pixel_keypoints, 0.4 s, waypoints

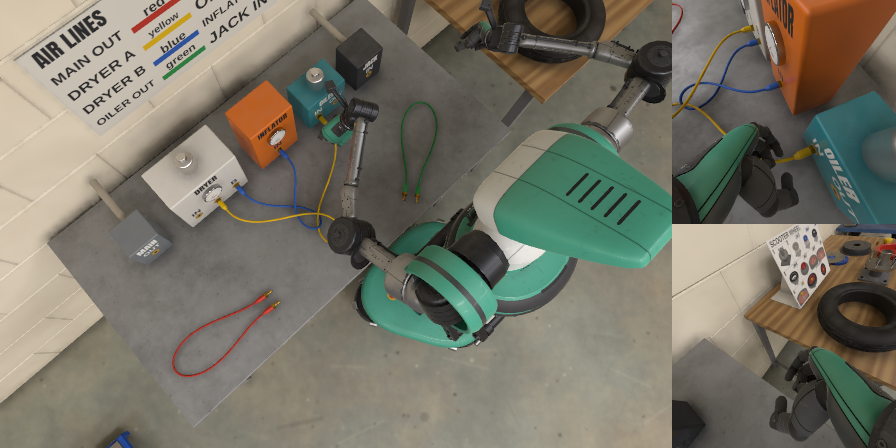R 363 -540 1365, -64 9 77, 49 -72 49, 13, tips 18 27 106, 17 67 107, 7 44 74, -10 40 66, -22 39 59. L -8 -305 1389, 2 -37 93, 69 -67 -28, 14, tips 17 -27 106, 17 -67 107, 7 -43 74, -10 -40 67, -21 -39 59. Base. Camera 1347, 1 -24 -97

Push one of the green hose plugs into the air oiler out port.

R656203500618234498623223501t500500500i500500500m500500500r500500500l501500499 L498364488513358489506362488t500500500i500500500m500500500r500500499l500500500 B500500500
